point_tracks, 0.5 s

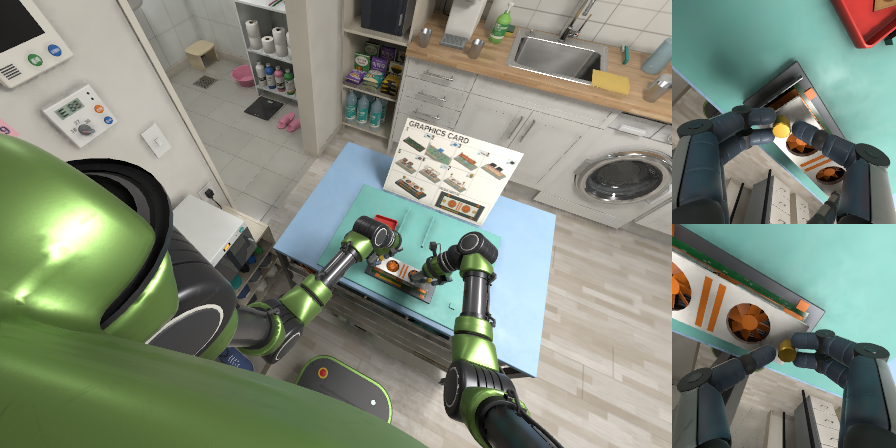R 299 189 910, 1 52 86, 99 -9 5, 15, tips 0 -17 129, 12 15 130, -12 15 130. L 156 121 952, -1 54 84, 94 -29 20, 15, tips 0 16 129, 12 -16 130, -12 -16 130. Base. Camera 948, 0 -53 -85
0: (437.6, 266.5, 0.807)
1: (421.1, 281.0, 0.909)
2: (431.4, 280.0, 0.911)
3: (0.000, -0.017, 0.129)
4: (0.012, 0.015, 0.130)
5: (-0.012, 0.015, 0.130)
10: (386.3, 241.4, 0.850)
11: (385.1, 256.7, 0.955)
12: (375.8, 259.9, 0.948)
13: (0.000, 0.016, 0.129)
14: (0.012, -0.016, 0.130)
15: (-0.012, -0.016, 0.130)
base: (0.000, 0.000, 0.000)

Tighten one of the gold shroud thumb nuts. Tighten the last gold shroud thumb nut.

0: (437.7, 265.8, 0.807)
1: (422.3, 279.0, 0.912)
2: (430.5, 281.5, 0.907)
3: (0.000, -0.011, 0.128)
4: (0.012, 0.010, 0.130)
5: (-0.012, 0.010, 0.129)
10: (386.5, 242.2, 0.849)
11: (383.8, 258.9, 0.950)
12: (377.9, 258.5, 0.951)
13: (0.000, 0.009, 0.127)
14: (0.012, -0.010, 0.129)
15: (-0.012, -0.010, 0.129)
base: (0.000, 0.000, 0.001)
